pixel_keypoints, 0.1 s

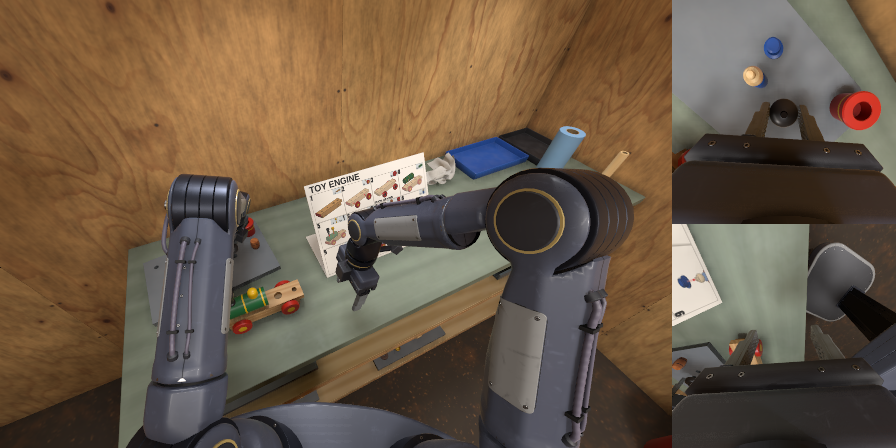R 32 168 697, -16 73 66, 42 65 -63, 76. L -339 72 901, -32 57 75, 32 -68 66, 40. Base. Camera 770, 0 -69 -72

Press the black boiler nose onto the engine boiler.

R522552500 L394503491398526490390544497 B500500500
